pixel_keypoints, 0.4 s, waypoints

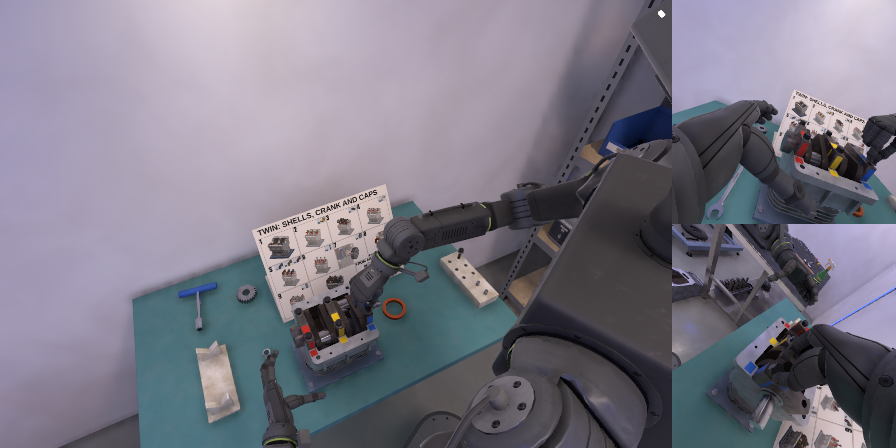R 73 196 850, 4 70 72, -85 40 -34, 2, tips 10 29 105, 17 50 106, 6 38 58, -9 35 52, -18 34 47. L -75 307 751, 52 -33 79, 79 54 -30, 81, tips 12 25 95, 18 -104 95, 3 -104 96, -10 -104 93, -24 -101 75. Base. Camera 976, -4 -70 -72

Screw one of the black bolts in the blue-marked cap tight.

R531578500535619501525627499t504495500i496503500m500500499r500499499l500500500 L424784500t501501499i500500500m500499500l500500501 B500500500
